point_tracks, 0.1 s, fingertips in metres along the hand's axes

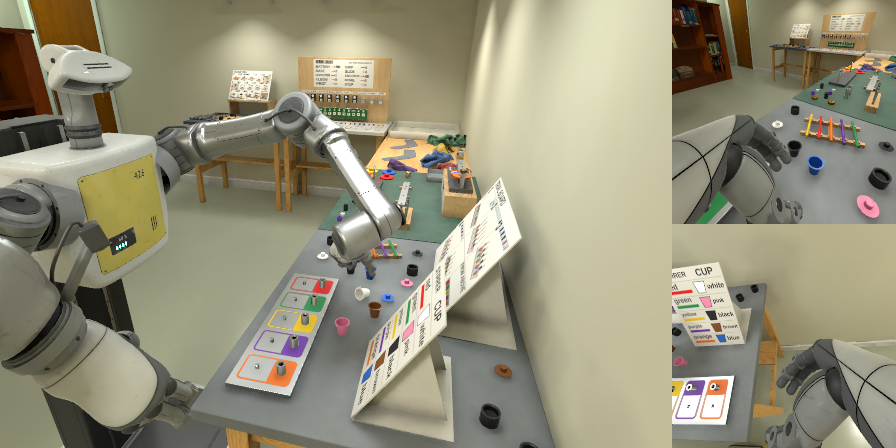R -211 184 464, -12 38 92, 76 63 -16, 47, tips 13 19 134, 25 82 136, 7 82 135, -10 43 71. L 68 105 965, 44 62 65, 62 31 -72, 47, tips 13 -19 134, 25 -82 135, 6 -82 135, -11 -44 72. Base. Camera 579, 1 -92 -40
0: (121.8, 372.7, 0.354)
1: (141.4, 355.8, 0.470)
2: (179.7, 394.6, 0.459)
3 thumb: (0.013, 0.019, 0.134)
4 index: (0.025, 0.082, 0.136)
5 middle: (0.007, 0.082, 0.135)
6 ring: (-0.010, 0.043, 0.071)
10: (341.8, 236.3, 0.887)
11: (371.3, 270.2, 0.941)
12: (353.4, 259.7, 0.989)
13 thumb: (0.013, -0.019, 0.134)
14 index: (0.025, -0.082, 0.135)
15 middle: (0.006, -0.082, 0.135)
16 ring: (-0.011, -0.044, 0.072)
base: (0.000, 0.000, 0.000)

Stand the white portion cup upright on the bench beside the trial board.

0: (121.9, 372.4, 0.354)
1: (141.6, 355.8, 0.470)
2: (179.6, 394.2, 0.459)
4 index: (0.026, 0.082, 0.136)
6 ring: (-0.010, 0.043, 0.072)
10: (341.7, 236.2, 0.887)
11: (371.3, 269.8, 0.942)
12: (353.3, 259.3, 0.990)
14 index: (0.026, -0.082, 0.135)
